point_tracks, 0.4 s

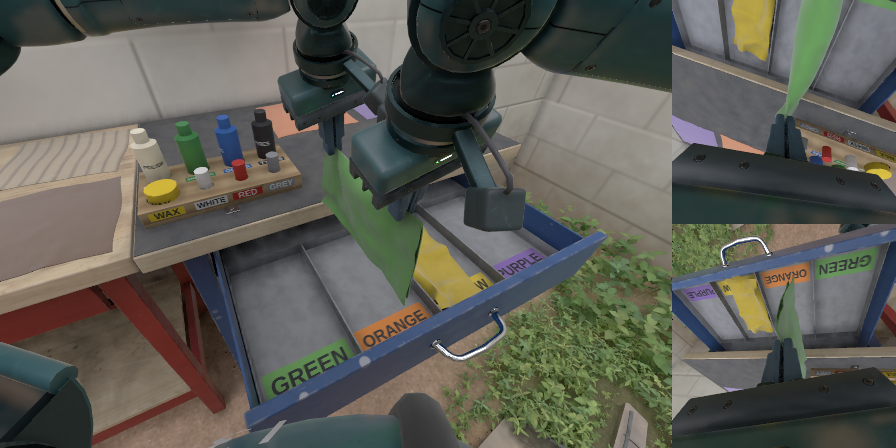R 74 -20 321, 4 46 89, -87 45 -19, 2. L -5 -122 437, 4 46 89, -88 44 -19, 2. Base. Head 14 41. Camera 1176, 0 -75 -66
0: (427.6, 123.8, 0.214)
1: (409.1, 201.2, 0.323)
2: (392.6, 209.9, 0.319)
10: (326.2, 69.9, 0.330)
11: (325.1, 146.0, 0.434)
12: (337.8, 140.3, 0.439)
base: (0.000, 0.000, 0.000)
head: (0.251, 0.720)

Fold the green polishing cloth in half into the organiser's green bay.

0: (428.6, 123.9, 0.215)
1: (410.5, 200.8, 0.324)
2: (392.4, 210.2, 0.319)
10: (327.1, 70.1, 0.330)
11: (326.2, 145.8, 0.435)
12: (337.7, 140.7, 0.439)
